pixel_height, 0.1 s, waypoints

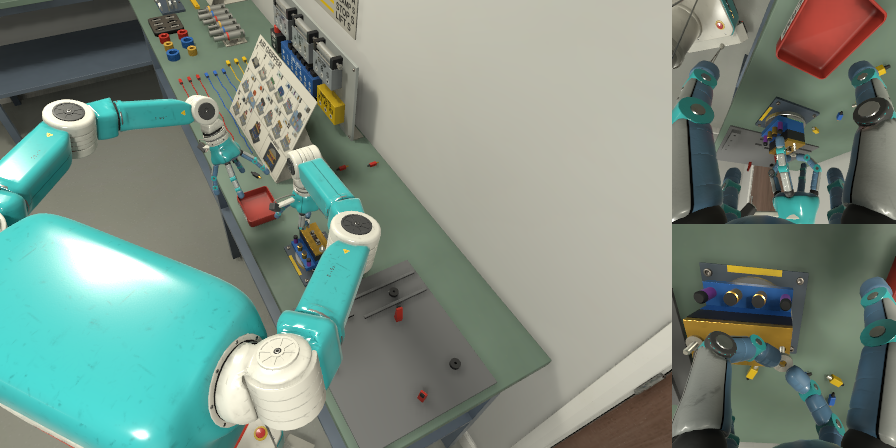R -50 942 776, 0 100 0, 22 0 98, 11, tips 0 -13 111, 80 0 120, 0 12 110, -86 0 117. L -228 889 868, 37 90 -25, -14 32 94, 126, tips 0 73 123, 73 0 123, 0 -73 123, -73 0 123. Base. Camera 1057, 2 77 63, 100 -3 0

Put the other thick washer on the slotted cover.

R307221109500500500489t500502498i500500500m500495497r500500500 L240180168500501500500 B499500501
